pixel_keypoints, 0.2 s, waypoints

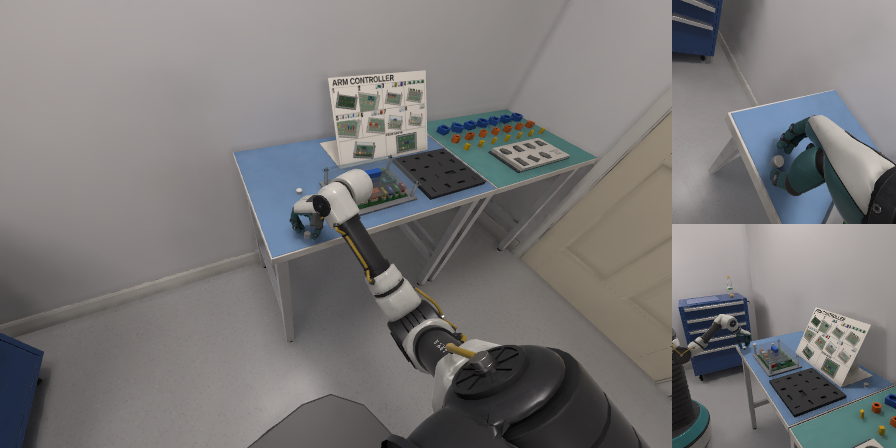R -80 20 722, -9 68 73, -84 -44 31, 31, tips 15 24 124, 24 70 126, 6 70 125, -10 41 66, -21 39 60. Base. Head -36 40. Camera 574, 9 -68 -73

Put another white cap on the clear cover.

R471463505477517507464506503t500500500i500500500m500500500r500500500l499500500
